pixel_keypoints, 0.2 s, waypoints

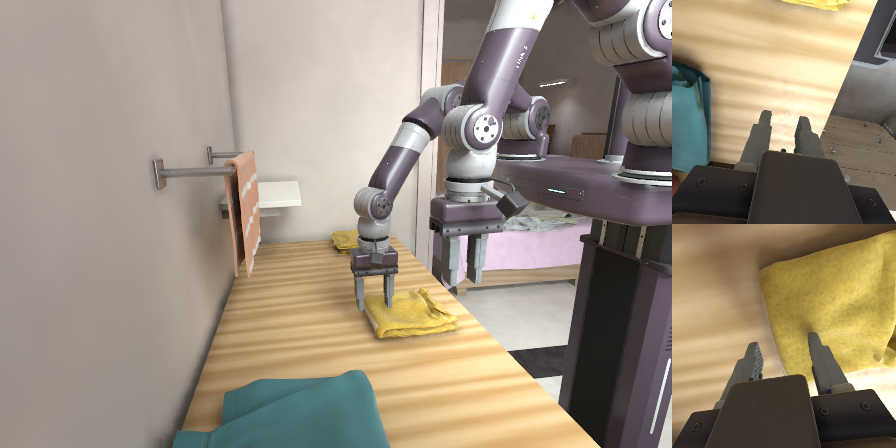R 85 173 801, 4 96 27, 99 -7 13, 54. L 199 80 568, 4 96 27, 99 -8 13, 30. Base. Camera 1212, -3 -96 -26

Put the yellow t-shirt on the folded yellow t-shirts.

R536549506521626506553621506 L629463500
